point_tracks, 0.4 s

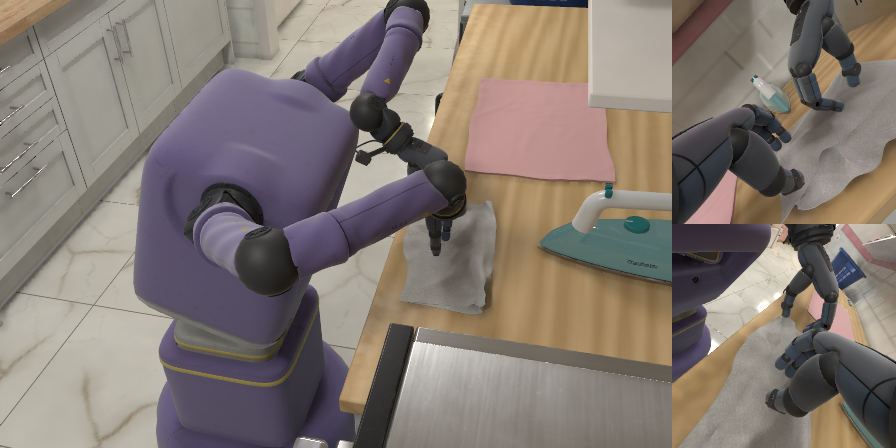R 180 29 1237, 5 82 56, 28 -55 78, 28, tips 17 18 106, 26 62 107, 7 62 107. L 189 -52 1325, 29 81 50, -86 -1 51, 39, tips 17 -13 106, 26 -67 106, 7 -67 106. Camera 1730, -6 -79 -61
0: (439.8, 180.8, 1.169)
1: (435.2, 247.5, 1.218)
2: (439.7, 231.7, 1.256)
3: (0.017, 0.018, 0.106)
4: (0.026, 0.062, 0.107)
5: (0.007, 0.062, 0.107)
10: (420.7, 139.5, 1.265)
11: (421.2, 195.3, 1.340)
12: (450.3, 195.0, 1.310)
13: (0.017, -0.013, 0.106)
14: (0.026, -0.067, 0.106)
15: (0.007, -0.067, 0.106)

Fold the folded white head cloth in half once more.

0: (440.0, 189.0, 1.195)
1: (435.5, 253.9, 1.244)
2: (439.8, 238.2, 1.282)
3: (0.016, 0.018, 0.106)
4: (0.026, 0.063, 0.107)
5: (0.007, 0.063, 0.107)
10: (419.6, 153.8, 1.283)
11: (420.5, 208.3, 1.358)
12: (449.4, 207.2, 1.330)
13: (0.017, -0.014, 0.105)
